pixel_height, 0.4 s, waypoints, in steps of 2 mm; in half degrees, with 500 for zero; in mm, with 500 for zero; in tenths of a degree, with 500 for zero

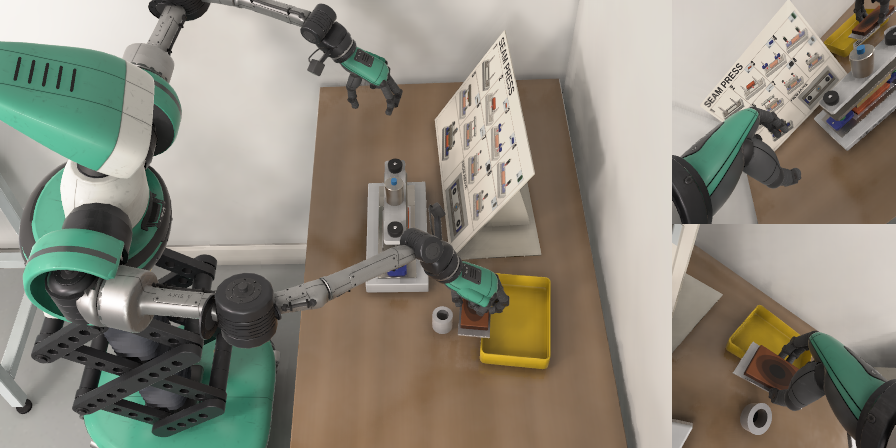R 153 1347 852, -1 100 1, 99 1 -16, 47, tips 15 16 124, 24 77 125, 6 77 125, -10 42 56, -22 42 51. L -29 1224 1290, 0 100 0, -97 0 25, 60, tips 15 -9 125, 23 -84 126, 6 -84 125, -10 -40 66, -21 -39 60. Base. Camera 2227, -7 78 62, 100 9 0

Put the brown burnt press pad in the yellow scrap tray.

R475302440500500500485t501520497i499490498m500490498r500500500l500500500 L371104501500500500501t500500500i500500500m500500500r500500499l500500500 B510500500
